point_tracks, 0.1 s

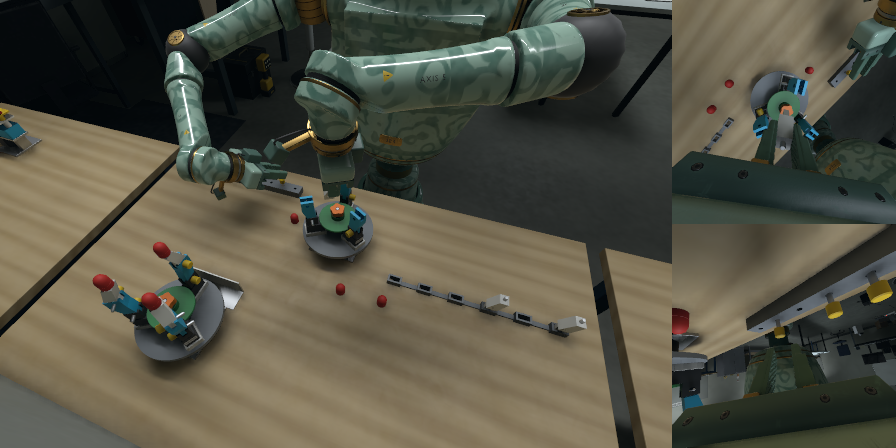R -148 -135 802, 64 -6 76, -64 -59 49, 21. L -6 -71 557, -1 42 91, -16 -90 41, 19. Base. Camera 615, -2 -62 -79
0: (236.7, 167.2, 0.710)
1: (282.2, 174.9, 0.792)
2: (273.4, 166.8, 0.812)
10: (331.7, 139.4, 0.448)
11: (329.7, 174.6, 0.565)
12: (333.1, 192.8, 0.549)
base: (0.000, 0.000, 0.000)

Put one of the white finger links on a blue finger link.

0: (237.0, 168.0, 0.712)
1: (282.1, 175.8, 0.794)
2: (273.3, 167.6, 0.814)
10: (306.4, 139.0, 0.467)
11: (309.4, 177.2, 0.580)
12: (311.0, 186.2, 0.572)
